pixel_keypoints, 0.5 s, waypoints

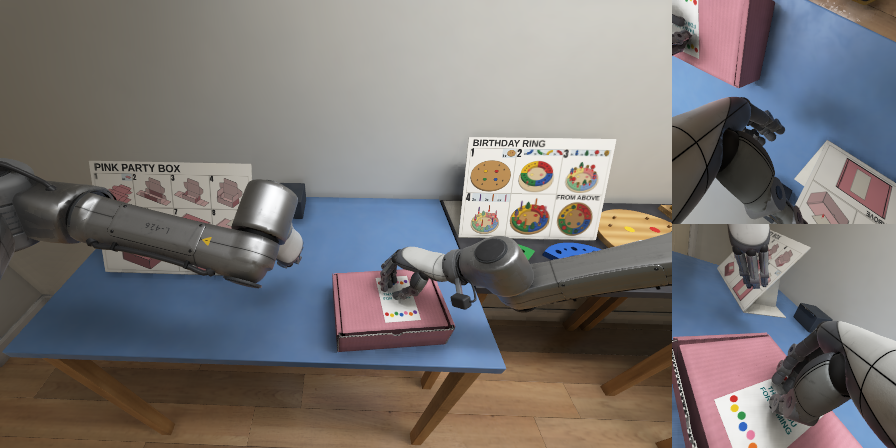R 127 146 634, -29 70 65, -66 -64 39, 11, tips 17 38 134, 25 65 135, 7 65 136, -11 65 132. L -161 49 616, -63 -2 78, -66 -52 -54, 104, tips 9 10 133, 25 -113 134, 7 -112 135, -11 -113 131. Base. Head 0 41. Camera 1427, 0 -75 -66

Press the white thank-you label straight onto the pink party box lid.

R588527520568588515556571519t499497501i500500500 L453540503401511502447552502t500500500i500500500m500500500r500500500 B500501500
